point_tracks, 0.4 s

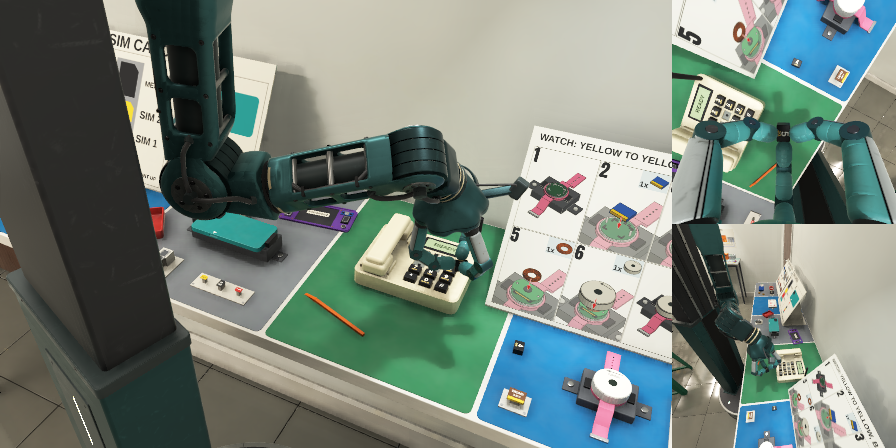R 175 61 883, 21 77 60, -48 62 -62, 13, tips 0 -17 137, 14 8 137, -9 5 135. Base. Camera 734, 0 -79 -61
0: (448.3, 199.4, 0.811)
1: (461.0, 258.4, 0.894)
2: (452.8, 273.6, 0.873)
3: (0.000, -0.017, 0.137)
4: (0.014, 0.008, 0.137)
5: (-0.009, 0.005, 0.135)
base: (0.000, 0.000, 0.000)

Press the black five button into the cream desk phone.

0: (451.4, 239.2, 0.823)
1: (461.4, 297.4, 0.901)
2: (456.5, 307.0, 0.888)
3: (0.000, -0.012, 0.133)
4: (0.009, 0.002, 0.132)
5: (-0.010, 0.004, 0.136)
